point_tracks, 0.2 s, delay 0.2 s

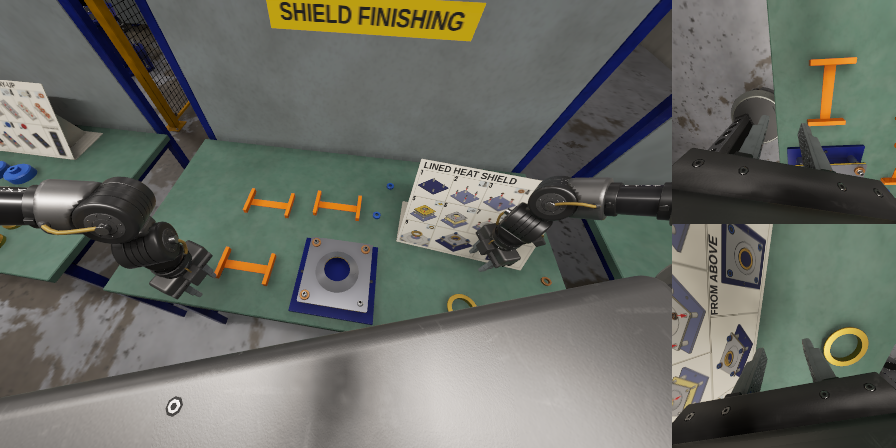R 434 107 725, 0 53 85, 17 84 -52, 50. L -329 147 594, 0 53 85, 42 -77 48, 42. Base. Head -10 58. Camera 773, 0 -53 -85
0: (501.2, 239.8, 0.623)
1: (472.3, 248.0, 0.743)
2: (483.4, 269.0, 0.707)
10: (175.7, 263.4, 0.492)
11: (211.2, 271.4, 0.608)
12: (194.1, 293.4, 0.579)
base: (0.000, 0.000, 0.000)
head: (-0.174, 1.012)

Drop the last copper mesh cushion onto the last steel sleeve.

0: (541.0, 246.1, 0.621)
1: (505.5, 253.2, 0.741)
2: (518.4, 274.6, 0.705)
10: (175.7, 263.3, 0.492)
11: (211.1, 271.3, 0.609)
12: (194.1, 293.3, 0.579)
